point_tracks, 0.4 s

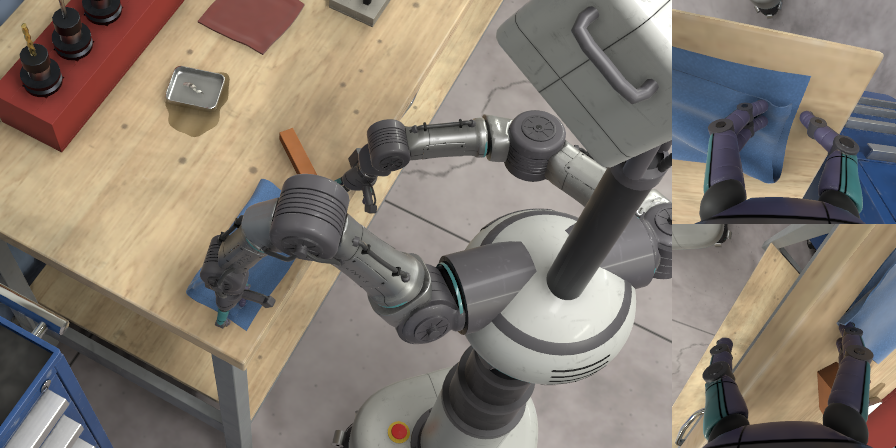R 8 -38 1652, -42 47 78, -87 5 -49, 83, tips 0 -50 96, 8 49 97, -8 50 97. L -159 133 1529, -5 46 89, -40 81 -44, 26, tips 0 19 96, 8 -18 97, -8 -18 97. Camera 2334, 5 -46 -88
0: (372.3, 162.4, 1.559)
1: (366.6, 199.1, 1.677)
2: (312.6, 201.3, 1.626)
3: (0.000, -0.050, 0.096)
4: (0.008, 0.049, 0.097)
5: (-0.008, 0.050, 0.097)
10: (227.2, 277.5, 1.423)
11: (224.4, 322.2, 1.519)
12: (237.8, 296.9, 1.539)
13: (0.000, 0.019, 0.096)
14: (0.008, -0.018, 0.097)
15: (-0.008, -0.018, 0.097)

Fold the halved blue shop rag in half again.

0: (371.8, 163.1, 1.561)
1: (364.4, 199.5, 1.677)
2: (315.4, 201.9, 1.632)
4: (0.008, 0.033, 0.101)
5: (-0.008, 0.049, 0.097)
10: (227.6, 276.9, 1.424)
11: (224.8, 321.7, 1.521)
12: (237.4, 297.9, 1.540)
13: (0.000, 0.017, 0.096)
15: (-0.008, -0.016, 0.097)
